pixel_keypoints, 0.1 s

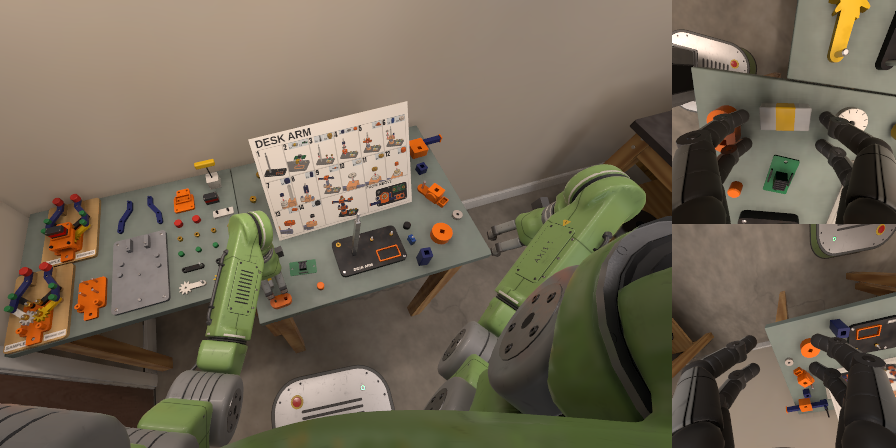R 391 43 720, -1 33 94, -100 5 -3, 60, tips 18 -38 146, 18 38 146, -18 38 146, -18 -38 146. L -173 139 873, 0 49 87, -40 -80 45, 78, tips 18 47 147, 18 -47 147, -18 -46 147, -18 47 147. Base. Camera 849, 0 -49 -87

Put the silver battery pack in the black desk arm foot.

R708501500693526500656529500t500500500i500500500m500500500r500500500 L426549500431558495440595505t500488500i500511500m500512500r500489500
